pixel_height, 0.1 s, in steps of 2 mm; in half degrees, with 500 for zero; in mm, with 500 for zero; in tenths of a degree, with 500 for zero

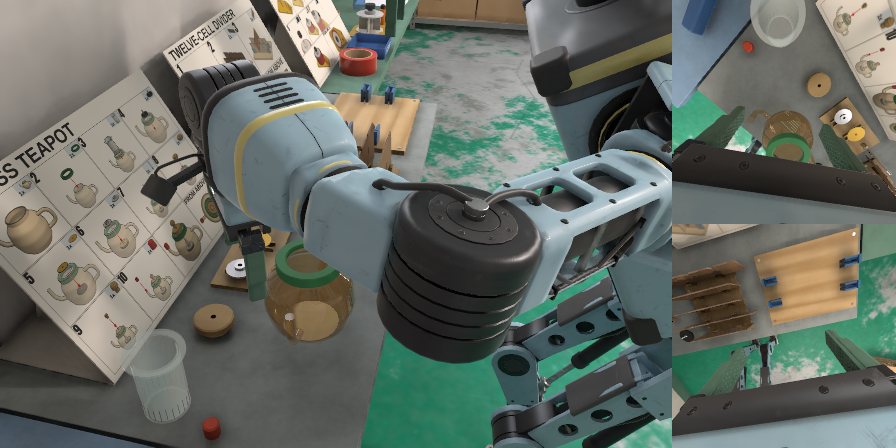R 118 336 1175, 0 100 0, 23 0 97, 110. L -112 441 543, 1 100 0, -38 0 92, 104. Base. Camera 1409, 0 58 82, 100 0 0

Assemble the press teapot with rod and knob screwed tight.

R394021536 L205278483500503501500 B500500500
